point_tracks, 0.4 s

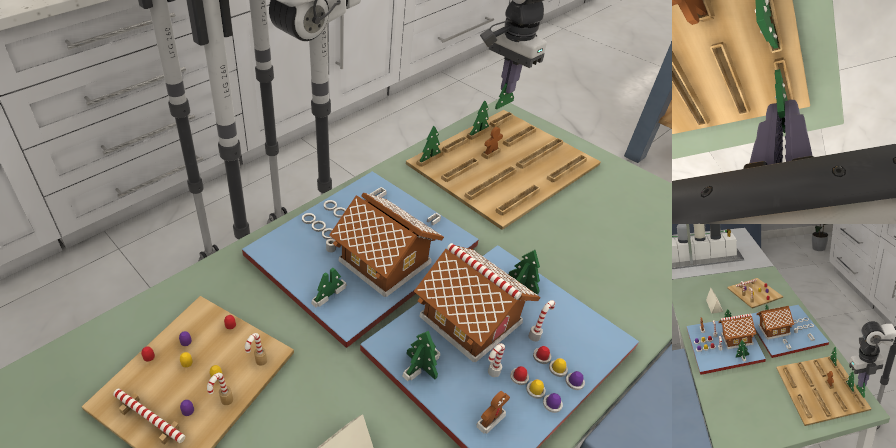R 390 -313 1319, 0 73 68, -63 -53 57, 5. Base. Camera 781, 0 -73 -68
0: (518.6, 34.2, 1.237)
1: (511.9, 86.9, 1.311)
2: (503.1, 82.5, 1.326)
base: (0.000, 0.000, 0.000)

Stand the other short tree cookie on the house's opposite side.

0: (512.3, 22.7, 1.146)
1: (504.0, 79.3, 1.223)
2: (496.4, 75.6, 1.235)
